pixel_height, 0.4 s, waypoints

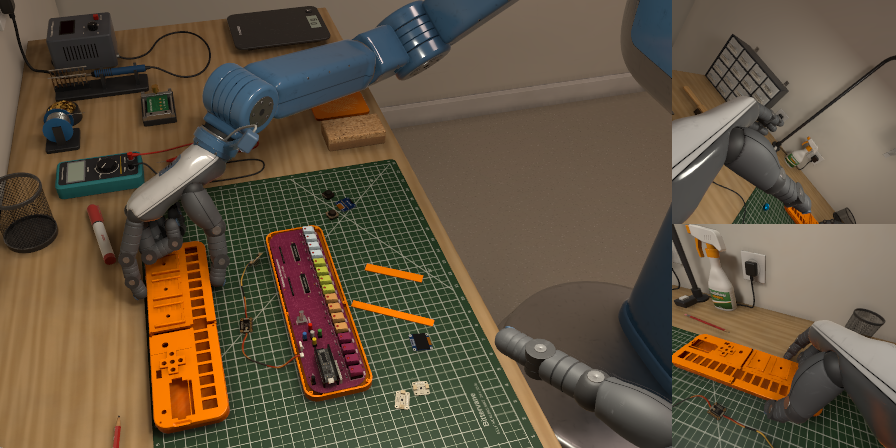R -227 734 666, 9 89 -44, -97 -2 -24, 59, tips 21 12 176, 21 122 178, 9 64 89, -14 60 80, -31 60 72. L 110 467 278, -85 16 50, 51 -3 86, 136, tips 21 15 175, 30 -148 177, 6 -149 178, -18 -150 173, -40 -147 146. Camera 764, 0 68 73, 100 0 0

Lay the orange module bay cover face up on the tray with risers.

R173261067500500500508t500492500i500506500m500499505r500499502l501498503 L478420297500500500500
